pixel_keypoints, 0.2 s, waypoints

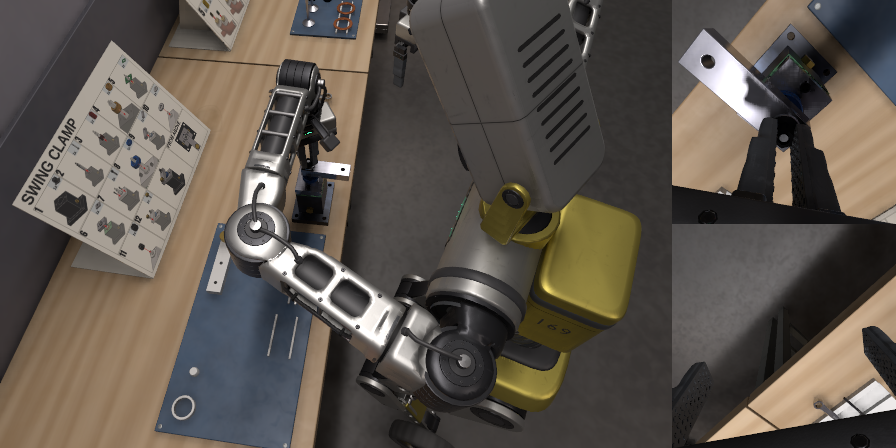R 167 -332 954, 2 50 86, -65 66 -37, 110. L -56 -131 931, 2 50 87, -92 35 -17, 12. Base. Camera 898, -2 -50 -87

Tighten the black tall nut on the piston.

R587184501596237500560287501 L467340499461407498481397500 B500500500
